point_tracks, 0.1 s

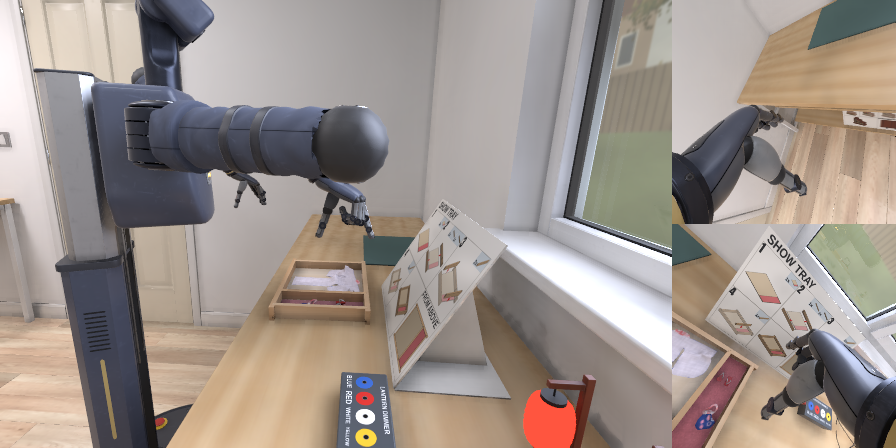R 22 20 745, -1 98 18, 100 2 -4, 70, tips 15 -12 123, 16 103 125, 6 43 74, -10 40 66, -21 39 59. L -338 -81 1333, -2 97 24, -77 14 -62, 96, tips 15 12 123, 21 -106 124, 4 -106 126, -12 -107 122, -28 -104 103. Base. Camera 408, 2 -97 -24
0: (346.3, 177.5, 0.723)
1: (324.7, 231.8, 0.747)
2: (365.6, 232.7, 0.743)
3: (0.015, -0.012, 0.123)
4: (0.016, 0.103, 0.125)
5: (0.006, 0.043, 0.074)
6: (-0.010, 0.040, 0.066)
7: (-0.021, 0.039, 0.059)
10: (248.2, 172.1, 1.304)
11: (235.5, 204.1, 1.297)
12: (262.8, 201.2, 1.369)
13: (0.015, 0.012, 0.123)
14: (0.021, -0.106, 0.124)
15: (0.004, -0.106, 0.126)
16: (-0.012, -0.107, 0.122)
17: (-0.028, -0.104, 0.103)
base: (0.000, 0.000, 0.000)

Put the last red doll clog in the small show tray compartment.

done
